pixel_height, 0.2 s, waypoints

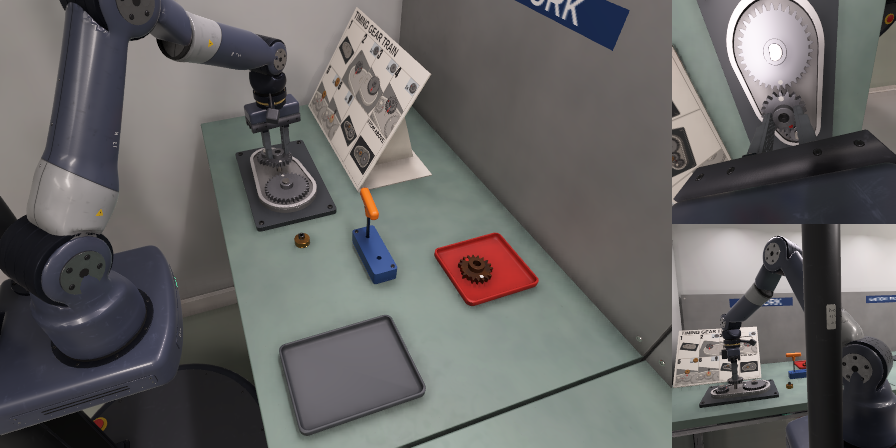R -147 585 854, 0 100 0, -90 0 -45, 29. Base. Camera 664, -1 69 72, 100 2 0

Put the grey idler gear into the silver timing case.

R276150077500500500471 B500500500
